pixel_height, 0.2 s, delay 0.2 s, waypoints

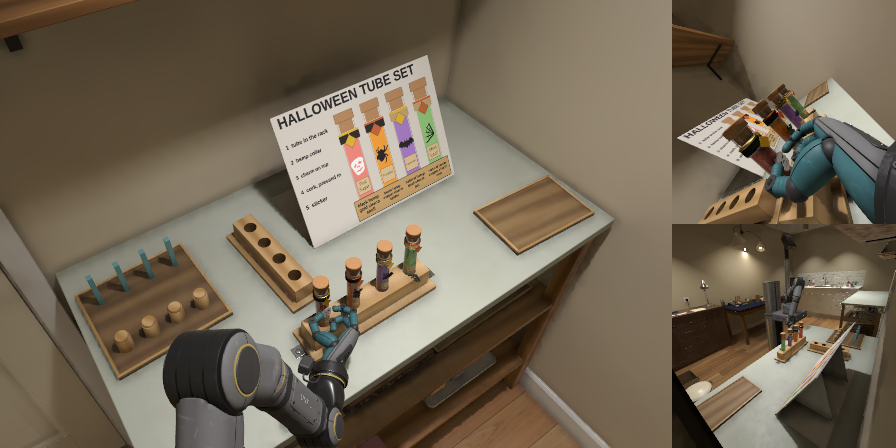R -18 857 571, -46 5 89, 89 4 46, 9, tips 15 24 90, 15 55 92, 5 36 61. Base. Camera 960, 0 74 67, 100 0 0

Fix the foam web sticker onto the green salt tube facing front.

R325308105500500500499t500500500i500500500m500500500 B500500500
